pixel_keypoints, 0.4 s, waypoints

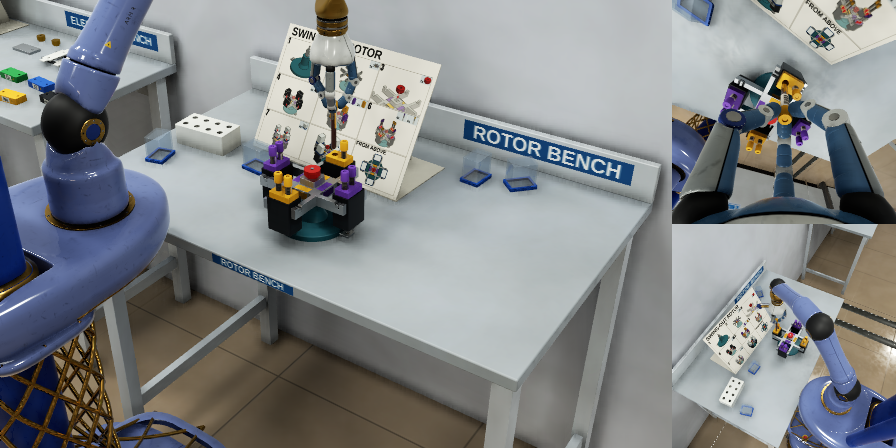R -6 -241 1724, 1 84 54, 81 31 -50, 11, tips 0 -12 146, 12 7 146, -12 7 146. Base. Camera 943, -1 -85 -53

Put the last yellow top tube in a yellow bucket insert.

R497249508493332505501335509t500508496i490494495m510493494 B500500500
